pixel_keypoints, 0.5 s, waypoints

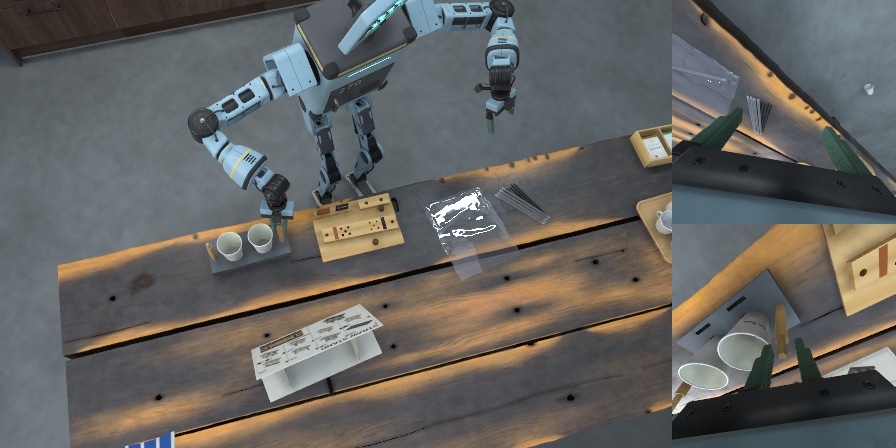R -202 9 1982, -3 61 79, 100 7 -1, 30. L 615 -385 2073, 24 60 76, 71 -65 29, 110. Base. Camera 2741, 0 -40 -92

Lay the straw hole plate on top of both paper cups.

R447462478438498478463489485 L663307500 B500500500
